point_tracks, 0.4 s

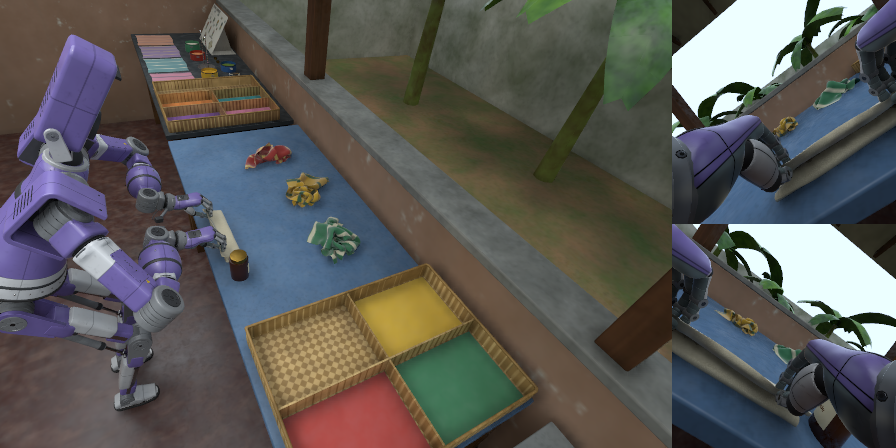R -421 78 1332, 37 51 78, 81 -59 0, 0, tips 16 43 122, 21 55 124, 4 55 123, -12 52 122. L -503 -36 1447, 37 51 78, -81 59 1, 0, tips 16 -43 122, 21 -56 125, 4 -54 124, -13 -52 122. Base. Camera 1025, 11 -74 -66
0: (196.0, 228.3, 1.239)
1: (215.9, 246.4, 1.332)
2: (220.4, 243.1, 1.332)
3: (0.016, 0.043, 0.122)
4: (0.021, 0.055, 0.124)
5: (0.004, 0.055, 0.123)
6: (-0.012, 0.052, 0.122)
10: (185.5, 196.7, 1.354)
11: (204.5, 215.4, 1.447)
12: (208.7, 212.4, 1.447)
13: (0.016, -0.043, 0.122)
14: (0.021, -0.056, 0.125)
15: (0.004, -0.054, 0.124)
16: (-0.013, -0.052, 0.122)
base: (0.000, 0.000, 0.000)

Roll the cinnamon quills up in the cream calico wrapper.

0: (195.3, 229.5, 1.241)
1: (215.2, 247.5, 1.334)
2: (219.8, 244.2, 1.334)
3: (0.016, 0.049, 0.120)
4: (0.021, 0.051, 0.122)
5: (0.004, 0.054, 0.123)
10: (184.9, 197.8, 1.357)
11: (203.9, 216.4, 1.450)
12: (208.0, 213.4, 1.450)
13: (0.017, -0.050, 0.119)
14: (0.021, -0.050, 0.123)
15: (0.004, -0.053, 0.124)
